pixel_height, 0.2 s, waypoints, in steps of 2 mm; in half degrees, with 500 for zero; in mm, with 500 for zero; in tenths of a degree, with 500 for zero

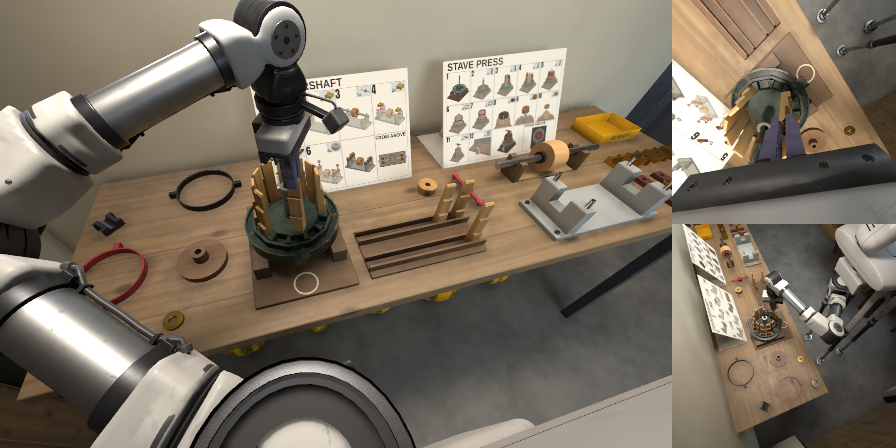R -75 330 385, 0 100 1, -20 1 -98, 7. Base. Camera 1418, 0 76 65, 100 0 0

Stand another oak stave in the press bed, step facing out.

R271183541500505500493 B500500500
